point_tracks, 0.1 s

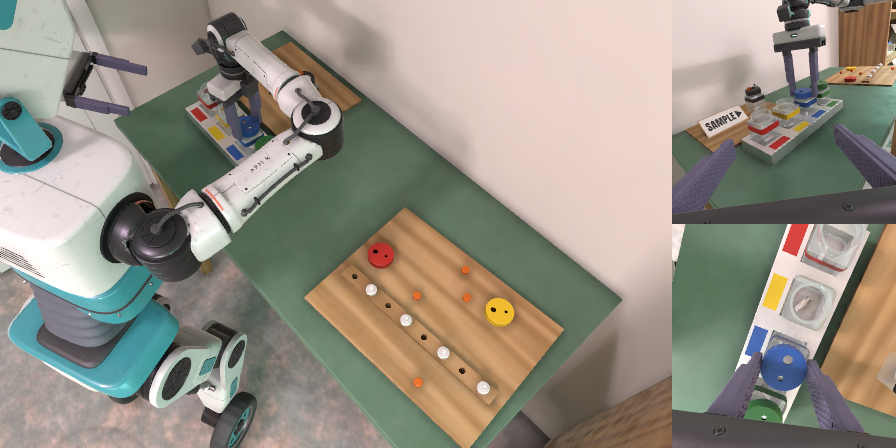R -209 -232 1220, 0 54 84, 60 -68 43, 57. L -488 -323 1246, 97 19 12, -10 84 -53, 128. Base. Camera 996, 0 -54 -84
0: (238.0, 86.0, 1.118)
1: (235.0, 134.5, 1.203)
2: (256.9, 115.2, 1.236)
10: (80.7, 77.5, 1.231)
11: (122.5, 111.2, 1.206)
12: (141.4, 67.9, 1.285)
base: (0.000, 0.000, 0.000)

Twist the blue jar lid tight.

0: (238.0, 86.4, 1.119)
1: (232.7, 136.2, 1.202)
2: (259.2, 114.1, 1.239)
10: (80.7, 77.5, 1.231)
11: (122.5, 111.1, 1.206)
12: (141.5, 67.9, 1.285)
